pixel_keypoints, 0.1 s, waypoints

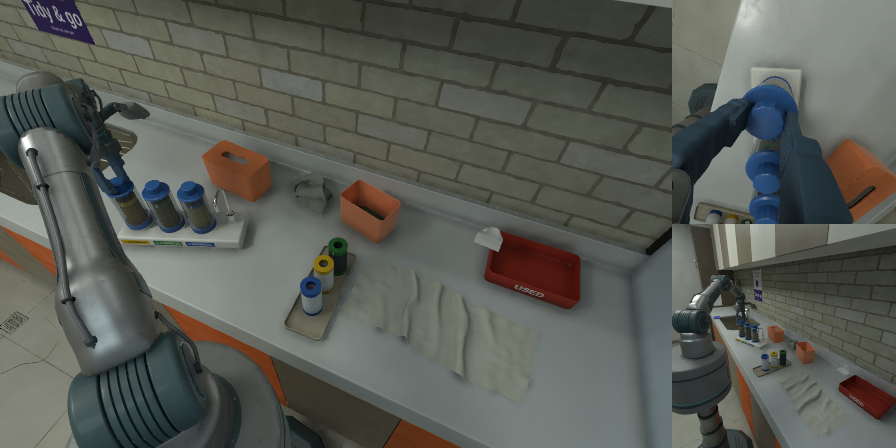R -606 -129 1008, -1 65 76, 27 -73 62, 40. Base. Camera 901, 1 -65 -76

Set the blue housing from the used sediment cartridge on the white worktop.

R264379500280439502290422498 B500500500
